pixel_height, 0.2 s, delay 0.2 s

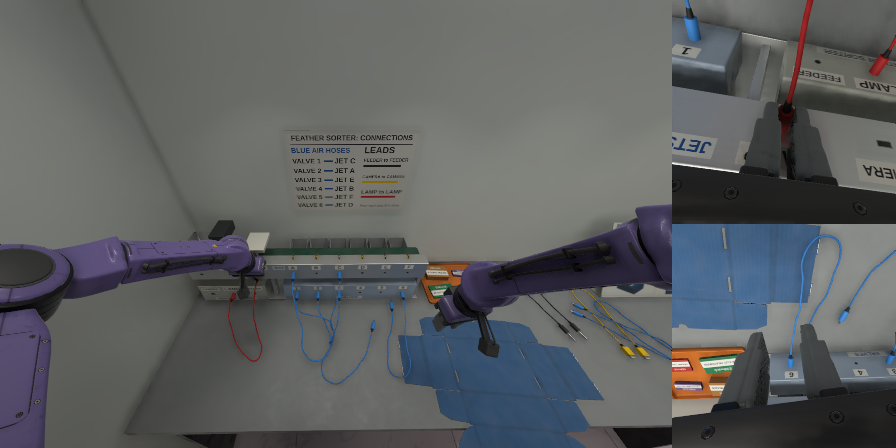R 275 545 289, -3 99 17, -98 0 -18, 30. L -268 612 491, 0 92 38, -100 0 -1, 12. Base. Head 0 38. Camera 787, 0 62 79, 100 0 0

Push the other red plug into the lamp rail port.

R444323243500500500500 L256276175499500500516 B500500500 E500500
